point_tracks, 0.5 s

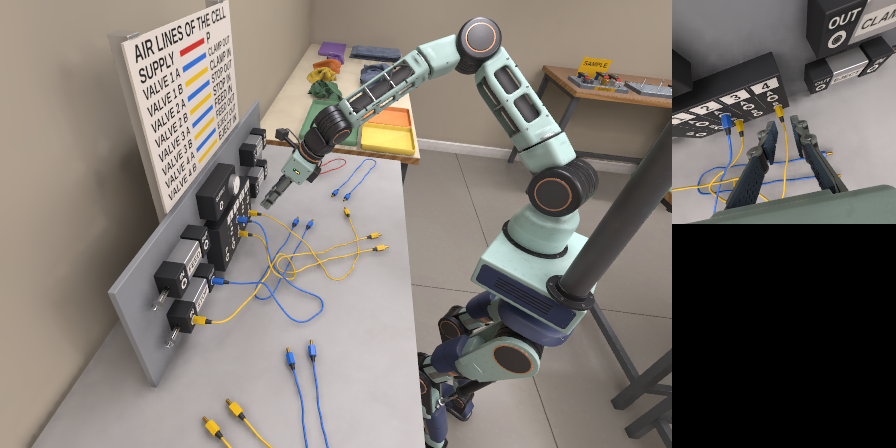R -177 -69 982, -61 55 57, 19 -60 78, 25. Base. Camera 692, 8 -78 -62
0: (293.7, 169.2, 0.913)
1: (266.6, 201.9, 0.964)
2: (272.2, 192.8, 0.999)
base: (0.000, 0.000, 0.000)

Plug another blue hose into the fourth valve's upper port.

0: (296.4, 173.1, 0.896)
1: (273.8, 198.0, 0.979)
2: (287.1, 192.2, 1.006)
